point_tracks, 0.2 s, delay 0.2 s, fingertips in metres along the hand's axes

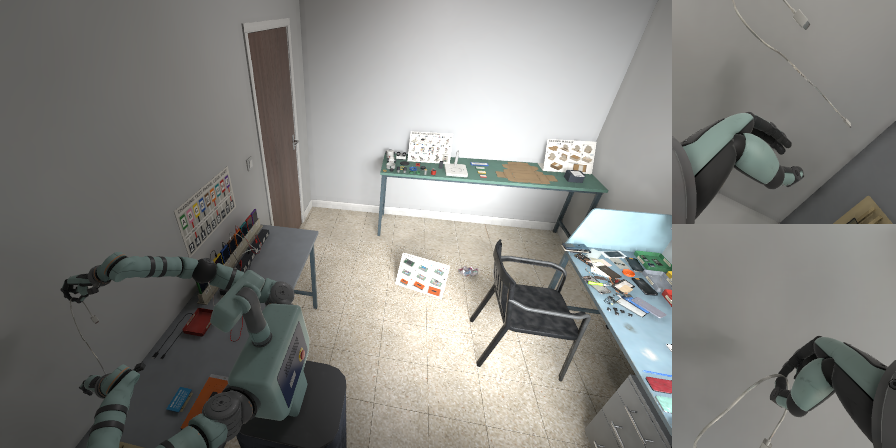R -828 240 1037, -45 86 24, -89 -46 0, 0, tips 15 32 90, 16 43 92, 6 38 54. L -740 526 1032, -32 74 59, 92 39 2, 28, tips 12 -18 104, 17 -59 105, 4 -60 105. Base. Camera 2147, -1 -83 -55
0: (80.7, 267.8, 1.008)
1: (73.4, 301.1, 1.036)
2: (67.7, 298.2, 1.037)
3 thumb: (0.015, 0.032, 0.090)
4 index: (0.016, 0.043, 0.092)
5 middle: (0.006, 0.038, 0.054)
10: (93.4, 373.4, 0.961)
11: (104.8, 394.5, 1.032)
12: (90.3, 388.7, 1.032)
13 thumb: (0.012, -0.018, 0.104)
14 index: (0.017, -0.059, 0.105)
15 middle: (0.004, -0.060, 0.105)
base: (0.000, 0.000, 0.000)

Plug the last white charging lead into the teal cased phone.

0: (80.7, 267.8, 1.008)
1: (73.3, 301.1, 1.036)
2: (67.7, 298.2, 1.036)
3 thumb: (0.015, 0.036, 0.089)
4 index: (0.017, 0.039, 0.090)
10: (93.4, 373.5, 0.961)
11: (104.8, 394.6, 1.032)
12: (90.3, 388.7, 1.031)
13 thumb: (0.012, -0.019, 0.104)
15 middle: (0.003, -0.060, 0.105)
